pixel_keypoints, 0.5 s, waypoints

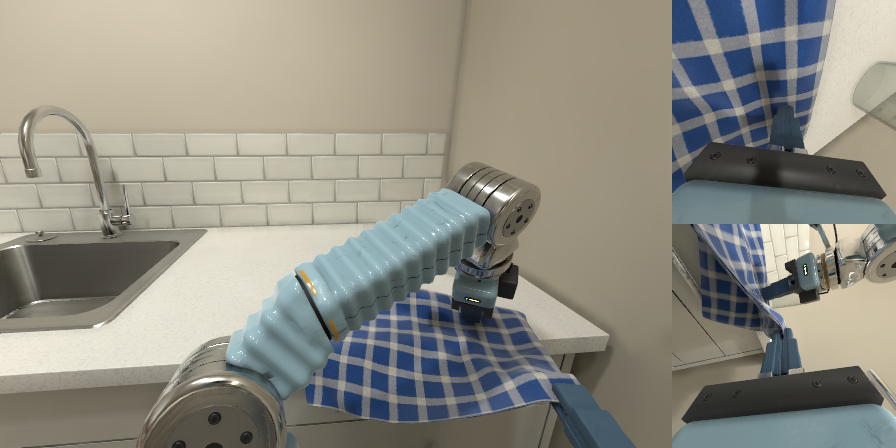R 232 175 283, 12 -37 92, -1 -93 -37, 3. L 213 139 455, 22 73 65, 42 -67 61, 0. Camera 1201, 0 -96 -29

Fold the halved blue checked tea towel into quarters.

R857927498730773496736754502 L639567505633628505631645505
